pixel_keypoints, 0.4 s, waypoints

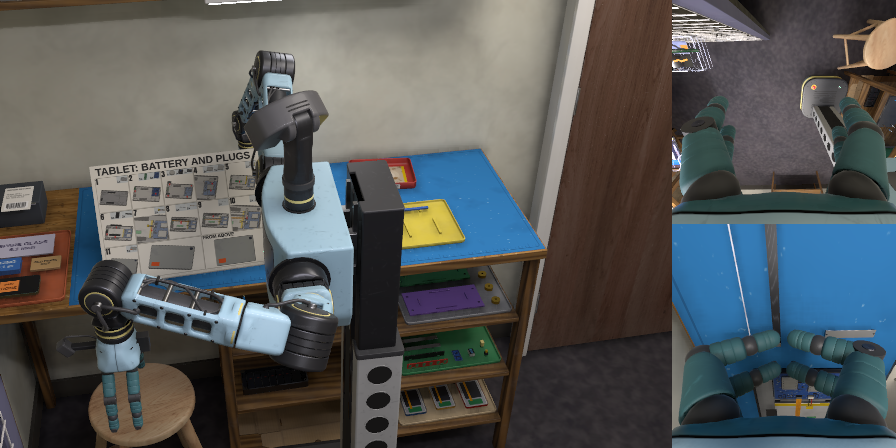R -247 -110 2456, -1 81 59, 17 58 -80, 6, tips 19 -11 109, 19 11 109, -19 10 109, -19 -11 109. L -343 276 1384, 0 81 59, -16 -58 80, 112, tips 19 66 131, 19 -66 131, -19 -66 131, -19 66 131. Base. Camera 2227, 1 -81 -59

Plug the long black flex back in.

R438390510439438511440447509t500500500i500500500m500500500r500500500 L281669500294705500290794500 B500500500
